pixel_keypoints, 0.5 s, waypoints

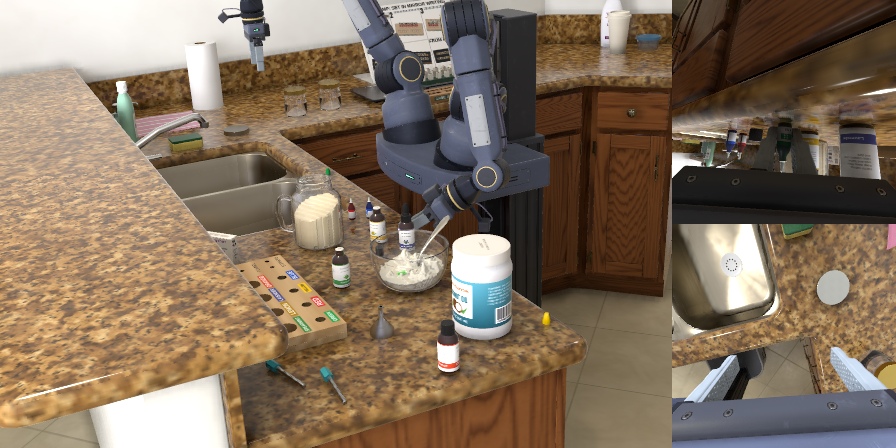R -235 -481 2605, 7 93 37, -24 -34 91, 110. L 154 9 1892, -74 49 46, -29 37 -88, 16. Base. Camera 732, -7 -93 -37

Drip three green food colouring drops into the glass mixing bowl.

R417199500 L613463500567512495572498505 B500500500
